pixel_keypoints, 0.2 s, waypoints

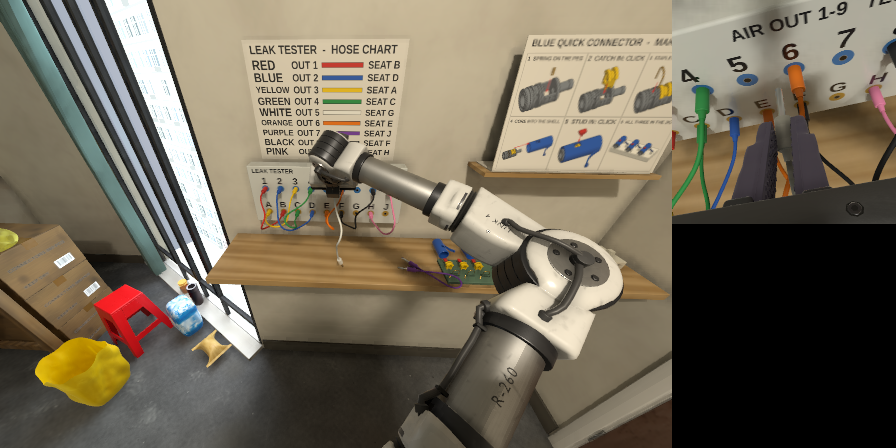R -2 -96 641, 4 16 99, 100 3 -4, 13. Base. Camera 1364, 0 -84 -54

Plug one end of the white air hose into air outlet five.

R487433531488454525494455525 B500500500
